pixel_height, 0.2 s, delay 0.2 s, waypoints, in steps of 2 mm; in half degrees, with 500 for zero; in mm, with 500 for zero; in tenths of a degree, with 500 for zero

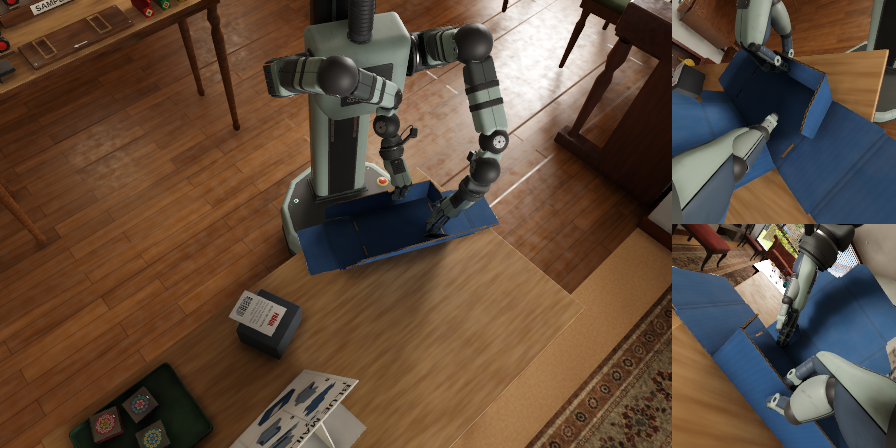R 194 1185 863, 3 100 -8, 34 -9 -94, 0, tips 13 31 104, 18 40 105, 3 40 105, -10 40 102. L 343 1184 794, 37 92 12, 88 -39 27, 24, tips 46 -87 63, 22 -119 84, 3 -129 85, -14 -120 84. Base. Camera 2017, 1 84 54, 100 -1 0

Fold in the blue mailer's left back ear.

R400194414500500500500t506537477i497478487m501489493r501495497 L456214417499501501499t501500500i500498497m500500501r499496493 B500500500
